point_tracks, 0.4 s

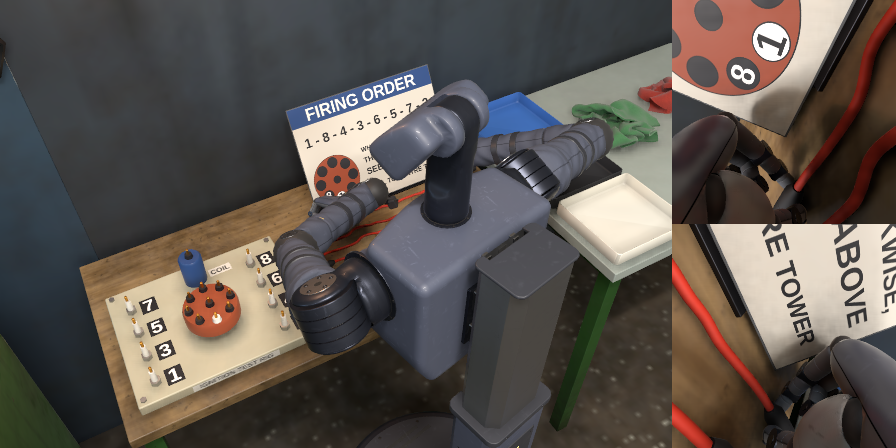R 369 -154 1849, 55 36 75, -49 -59 64, 4, tips 15 33 124, 15 61 125, 6 43 74, -10 40 66, -21 39 59. L -40 21 1706, -46 80 40, 48 60 -64, 6, tips 15 -31 125, 15 -60 126, 6 -44 74, -10 -40 66, -21 -39 60. Base. Camera 1218, -6 -71 -70
0: (447.4, 149.6, 1.758)
1: (467.8, 170.9, 1.841)
2: (462.5, 166.3, 1.856)
3: (0.015, 0.033, 0.124)
4: (0.015, 0.061, 0.125)
5: (0.006, 0.043, 0.074)
6: (-0.010, 0.040, 0.066)
7: (-0.021, 0.039, 0.059)
10: (341.0, 193.5, 1.659)
11: (322.2, 233.9, 1.698)
12: (317.5, 227.9, 1.715)
13: (0.015, -0.031, 0.125)
14: (0.015, -0.060, 0.126)
15: (0.006, -0.044, 0.074)
16: (-0.010, -0.040, 0.066)
17: (-0.021, -0.039, 0.060)
base: (0.000, 0.000, 0.000)

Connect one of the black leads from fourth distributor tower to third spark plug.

0: (448.4, 146.6, 1.750)
1: (467.4, 168.7, 1.834)
2: (463.1, 164.9, 1.847)
3: (0.021, 0.075, 0.100)
4: (0.025, 0.022, 0.101)
5: (0.007, 0.044, 0.068)
6: (-0.010, 0.040, 0.060)
7: (-0.020, 0.039, 0.055)
10: (338.6, 191.1, 1.649)
11: (320.7, 231.3, 1.693)
12: (317.1, 226.8, 1.706)
13: (0.021, -0.075, 0.100)
14: (0.025, -0.018, 0.099)
15: (0.006, -0.044, 0.069)
16: (-0.010, -0.040, 0.061)
17: (-0.020, -0.039, 0.056)
